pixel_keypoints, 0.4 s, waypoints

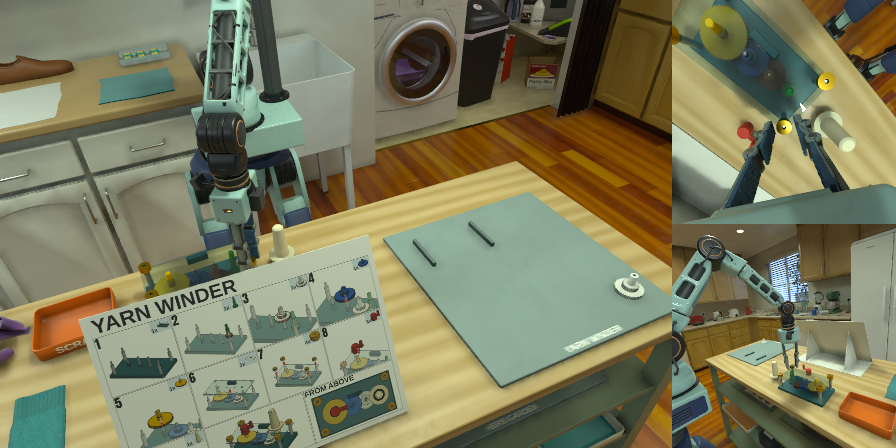R -177 67 1000, 6 79 61, 15 -61 78, 35. Base. Camera 740, -6 -79 -61

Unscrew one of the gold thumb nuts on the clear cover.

R403477500399556510427539490 B500500500
